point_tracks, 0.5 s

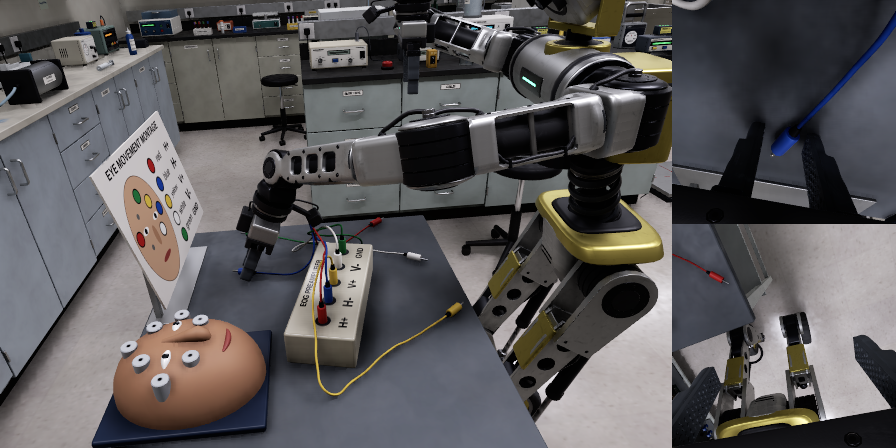R 157 -300 978, 5 88 47, 6 -48 88, 110. L -163 80 859, -38 82 42, 5 48 -88, 32. Base. Camera 487, -5 -88 -48
0: (411.0, 18.9, 0.921)
1: (412.1, 87.5, 0.921)
2: (406.8, 74.7, 1.035)
10: (267.7, 212.5, 0.809)
11: (245.6, 274.5, 0.836)
12: (248.9, 258.7, 0.882)
base: (0.000, 0.000, 0.000)

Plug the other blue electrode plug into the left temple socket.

10: (267.8, 212.6, 0.808)
11: (246.6, 269.5, 0.850)
12: (247.9, 263.4, 0.868)
